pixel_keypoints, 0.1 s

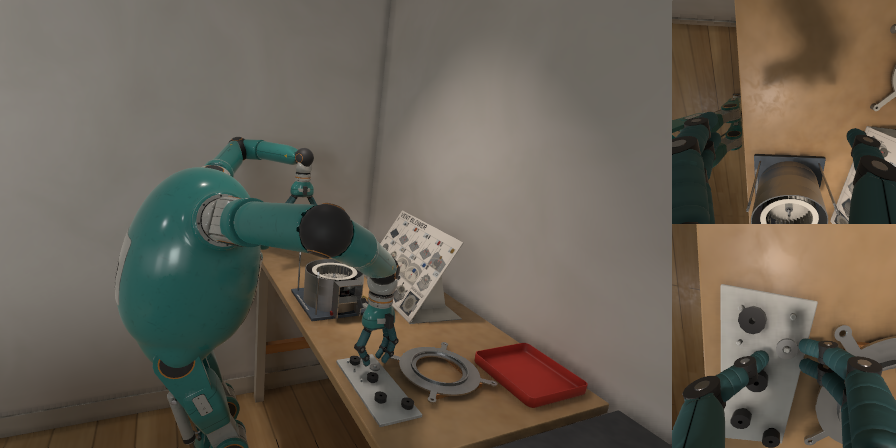R 96 332 1033, -7 96 26, 82 -9 57, 30, tips 0 -24 145, 12 23 146, -12 23 147. L -136 -21 1603, -8 96 26, 92 -3 38, 126, tips 0 75 146, 12 -75 146, -12 -74 147. Base. Camera 615, 8 -96 -25

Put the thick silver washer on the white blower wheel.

R542639503528708501546699505t500500500i500500500m500500500 L466445500t500500499i500500500m500500499
